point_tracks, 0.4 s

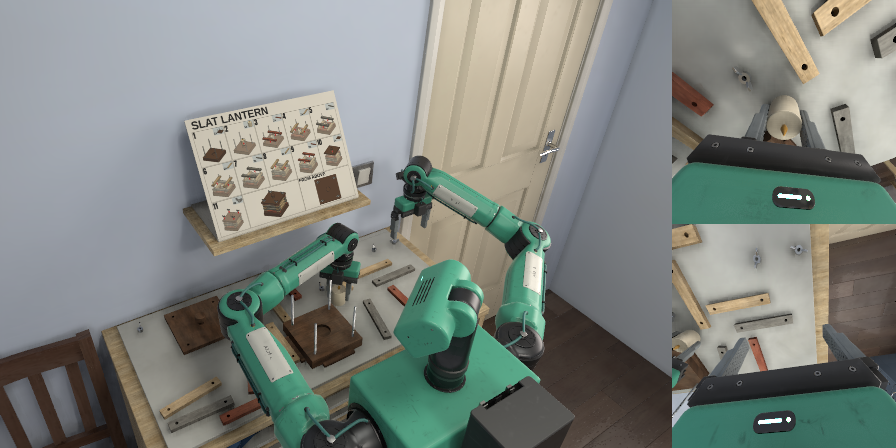R 228 16 1677, -4 82 58, 84 -28 46, 110. L 8 210 1604, -4 82 58, 98 16 -15, 43. Base. Camera 1139, 4 -81 -58
0: (412.9, 195.6, 1.608)
1: (391.6, 234.2, 1.647)
2: (424.1, 222.2, 1.707)
10: (339.4, 262.3, 1.534)
11: (347.9, 295.4, 1.599)
12: (327.3, 291.7, 1.608)
base: (0.000, 0.000, 0.000)

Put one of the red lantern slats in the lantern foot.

0: (392.5, 211.8, 1.629)
1: (373.0, 249.5, 1.669)
2: (403.8, 237.3, 1.728)
10: (351.0, 261.4, 1.506)
11: (355.8, 294.4, 1.574)
12: (337.6, 292.6, 1.574)
